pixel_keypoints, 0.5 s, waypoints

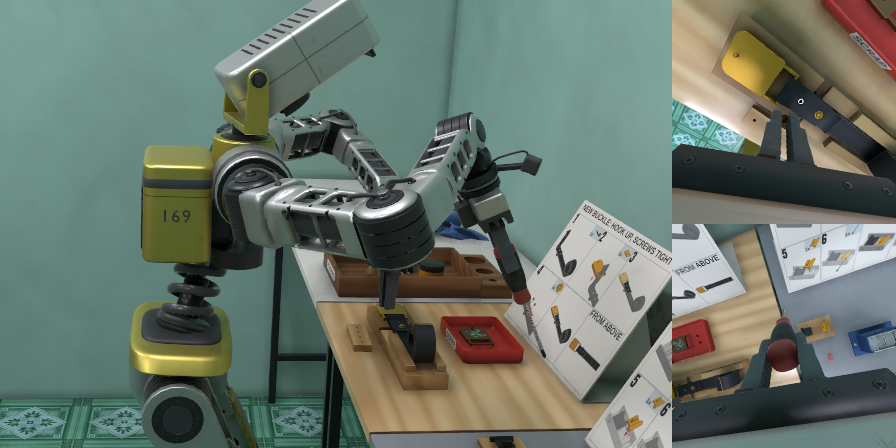R 262 55 1517, 38 88 28, 7 28 -96, 28. L 101 153 1956, -7 96 26, 53 26 -81, 8. Base. Camera 1528, 6 -96 -26

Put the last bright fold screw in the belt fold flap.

R643447500666546497672557503 L566530498568619502554616493 B500500500
